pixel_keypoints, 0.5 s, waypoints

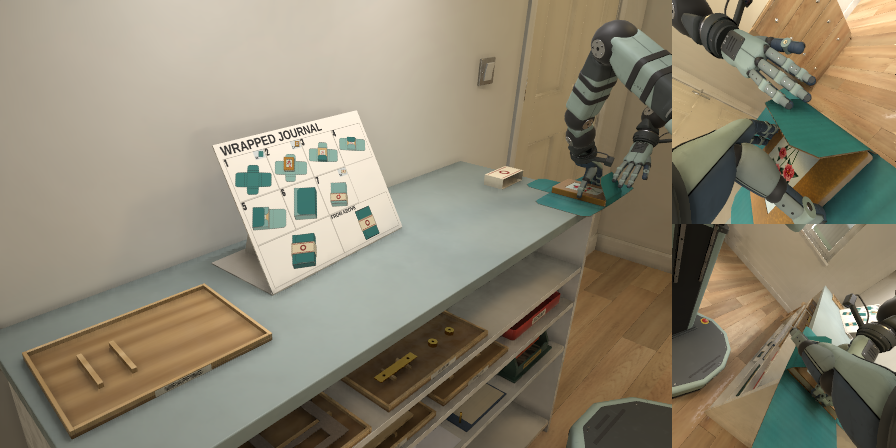R 841 -110 1509, 3 93 36, -74 26 -62, 24, tips 47 87 62, 22 118 85, 4 129 86, -15 125 74. L 705 -93 1504, 0 91 41, -73 28 -63, 81, tips 13 17 99, 18 -97 101, 4 -96 102, -10 -96 99. Base. Camera 1397, 0 -91 -40

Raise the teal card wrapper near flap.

R797382511794442507789447511t500500501i500502497m500500500r499497505 L758388501741457500757444501t499478505i499515505m500506501r501503501 B500500500
